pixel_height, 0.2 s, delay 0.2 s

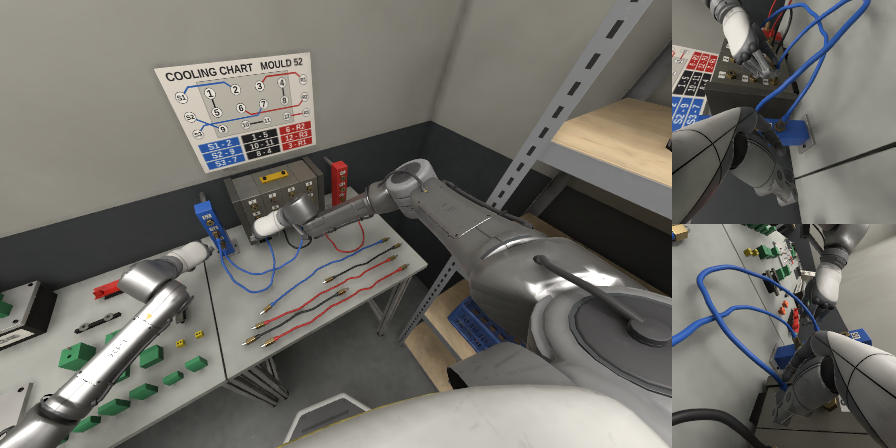R -260 634 537, -33 83 44, -89 -11 -45, 6, tips 17 35 122, 18 67 124, 7 47 80, -11 43 71. L -458 619 424, -50 75 44, -62 4 -78, 11, tips 16 -31 122, 18 -71 124, 7 -47 81, -11 -43 71. Base. Camera 713, 0 73 69, 100 0 0

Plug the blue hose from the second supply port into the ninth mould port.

R264235079500500500494t501507500i501492500m500500500r500500500 L196258094500500500499t500500500i500500500m500500500r500499499 B500500500
